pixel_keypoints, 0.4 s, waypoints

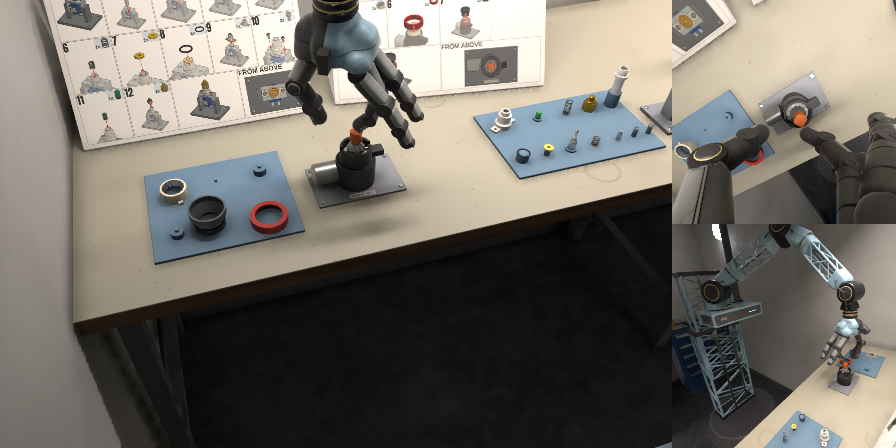R 4 -164 918, 3 64 77, 96 21 -20, 40, tips 0 -32 176, 30 112 167, 0 32 178, -30 112 167. Base. Camera 693, 0 -69 -73

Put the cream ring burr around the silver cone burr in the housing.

R426271475400359479463347505t500481500i500512490m500518500r500512491 B500500500
